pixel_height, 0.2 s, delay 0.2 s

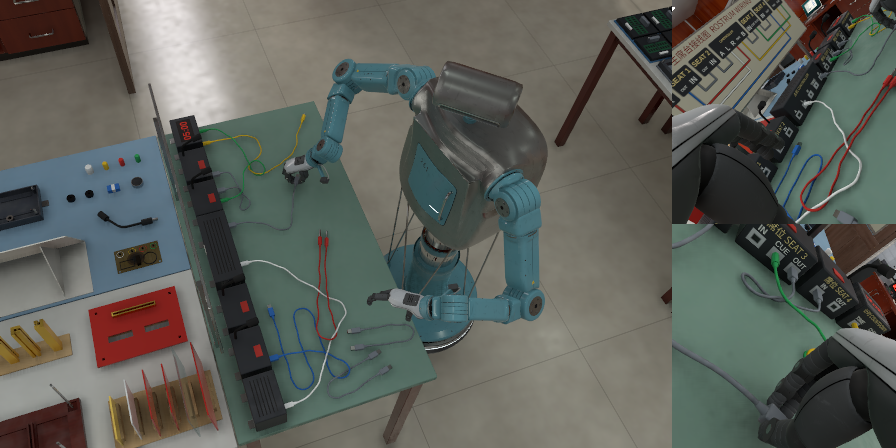R -59 1759 1309, -1 99 11, -99 -2 13, 10, tips 14 33 125, 20 58 125, 5 58 125. L 224 1612 764, -28 96 10, 89 29 -34, 96, tips 15 12 123, 21 -106 124, 4 -106 125. Base. Camera 1795, 4 84 54, 100 -4 0

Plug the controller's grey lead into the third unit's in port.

R278179068500451498490t503527489i500482493m500491496 L389308183 B500500500
